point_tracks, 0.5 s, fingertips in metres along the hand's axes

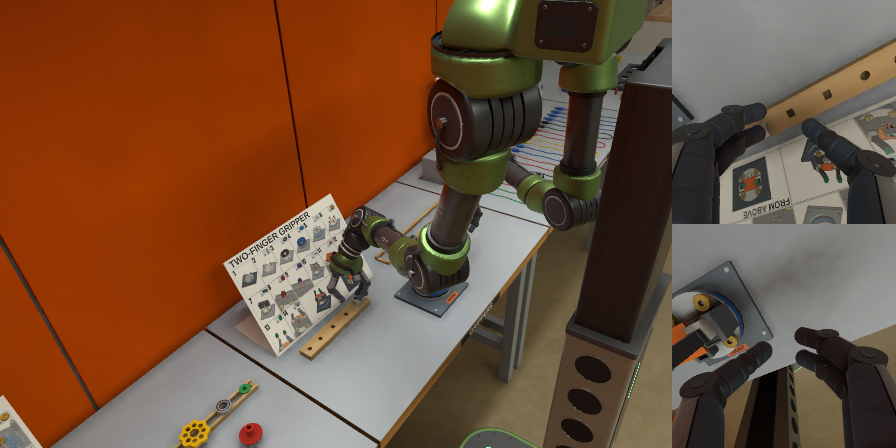R 382 13 1554, 11 83 55, 86 -35 37, 20, tips 0 -19 146, 12 18 146, -12 18 147. L 39 199 1447, 11 83 55, -96 24 -17, 32, tips 0 25 146, 12 -24 146, -12 -24 147. Base. Camera 1883, -10 -82 -56
0: (464.1, 192.8, 1.488)
1: (457.7, 229.8, 1.546)
2: (468.0, 225.0, 1.561)
3 thumb: (0.000, -0.019, 0.146)
4 index: (0.012, 0.018, 0.146)
5 middle: (-0.012, 0.018, 0.147)
10: (344.9, 260.7, 1.381)
11: (340.3, 297.0, 1.443)
12: (357.9, 292.2, 1.452)
13 thumb: (0.000, 0.025, 0.146)
14 index: (0.012, -0.024, 0.146)
15 middle: (-0.012, -0.024, 0.147)
base: (0.000, 0.000, 0.000)

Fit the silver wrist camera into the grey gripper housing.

0: (466.8, 196.2, 1.501)
1: (460.2, 232.6, 1.560)
2: (470.3, 227.8, 1.575)
3 thumb: (0.000, -0.020, 0.145)
5 middle: (-0.012, 0.018, 0.146)
10: (352.0, 253.3, 1.446)
11: (348.0, 283.3, 1.525)
12: (362.7, 289.0, 1.498)
